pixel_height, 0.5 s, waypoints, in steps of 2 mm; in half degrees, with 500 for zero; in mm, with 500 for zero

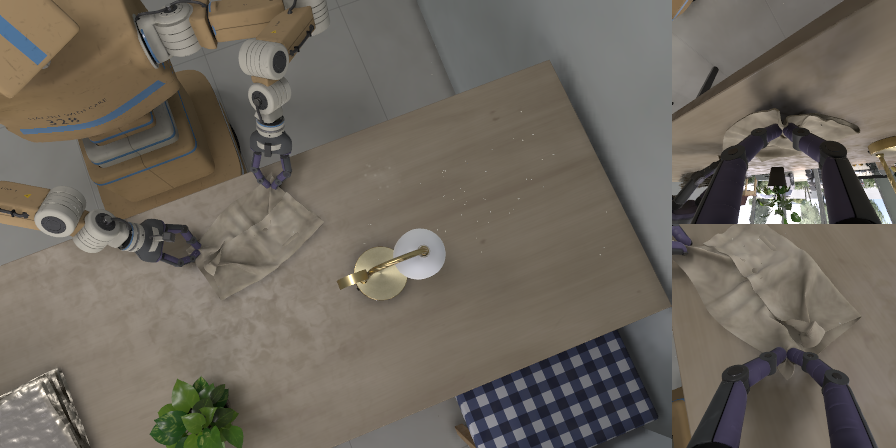R -326 1150 139, 59 81 -4, -6 0 -100, 0, tips 0 -5 147, 0 11 147. L -151 1147 292, -7 81 -58, 99 0 -13, 0, tips 0 7 147, 0 -10 148. Camera 1937, 0 99 17, 100 0 0

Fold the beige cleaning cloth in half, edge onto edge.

R194247394500500500501t500505498i500492497 L271182395t500490496i500513495
